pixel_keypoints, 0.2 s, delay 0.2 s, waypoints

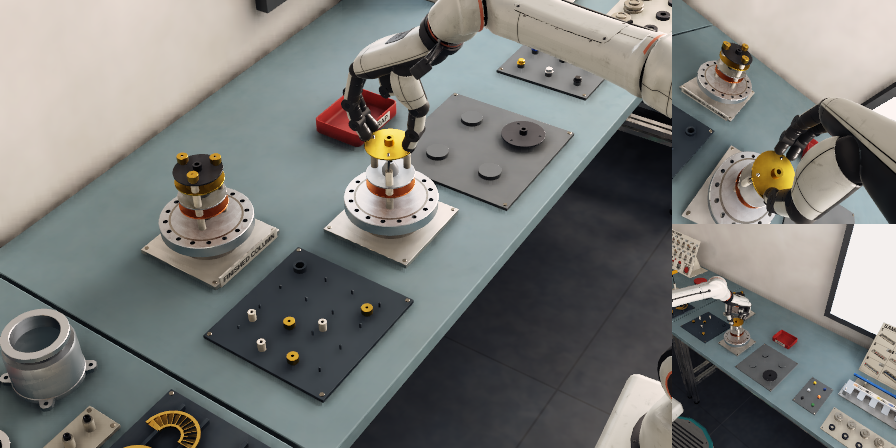R 79 -139 1536, 6 75 66, -81 -35 47, 53, tips 20 29 176, 33 100 177, 8 105 178, -14 61 80, -31 59 73. Base. Camera 1079, -5 -75 -66

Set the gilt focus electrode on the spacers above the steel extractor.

R548285511566392513535374509t501510498i500500499m501496498r500499503l501498503 B500500500
